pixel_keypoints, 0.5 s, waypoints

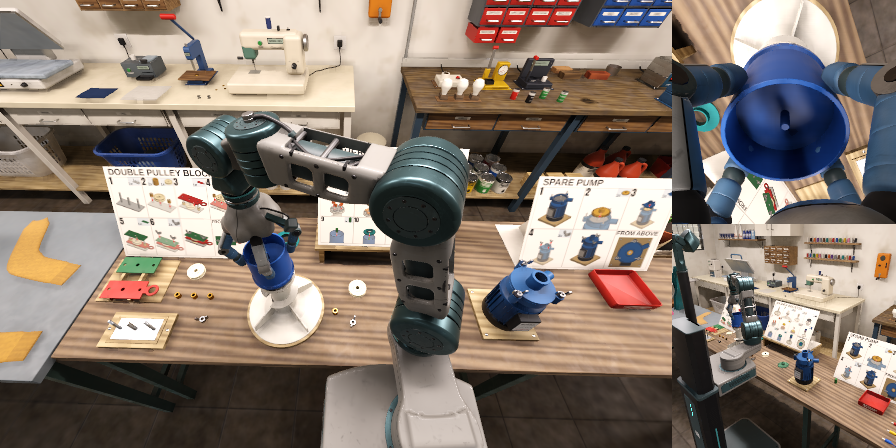R -152 63 584, 6 68 73, -96 25 -15, 84, tips 0 -51 157, 52 0 157, 0 52 157, -51 0 157. Base. Head 3 49. Camera 762, 0 -66 -75

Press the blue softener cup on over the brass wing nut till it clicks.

R415489517451537509412554516t500522495i465502489m498464489r535502489 B500500500 E501500
